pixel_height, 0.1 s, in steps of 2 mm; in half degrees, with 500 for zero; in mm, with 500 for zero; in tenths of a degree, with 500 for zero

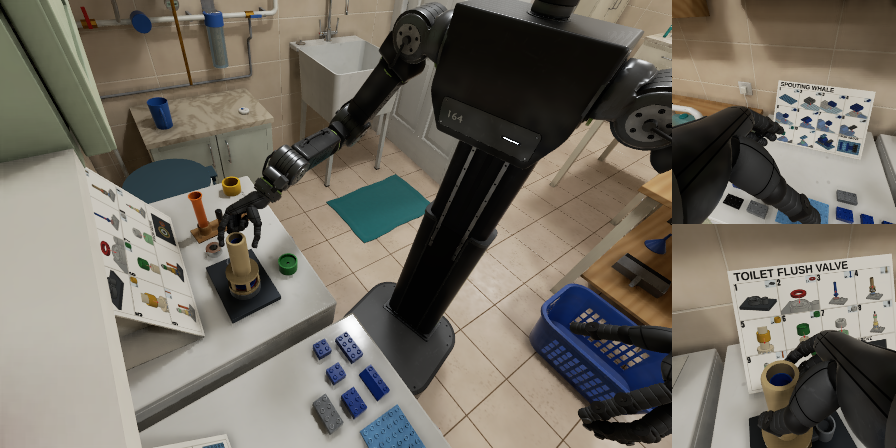R -162 542 454, 1 71 -70, -100 0 -1, 37, tips 11 7 104, 14 76 106, 5 37 55, -9 36 49, -18 34 45. L 293 323 125, -59 77 25, 38 0 92, 81, tips 13 10 103, 18 -89 104, 3 -90 105, -11 -90 102, -24 -88 86. Base. Camera 1581, 6 71 70, 100 -9 0

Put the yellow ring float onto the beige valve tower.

R237241520499455499503t500497500i499499500m500500508r500498505l500500503 L583368629500500500500
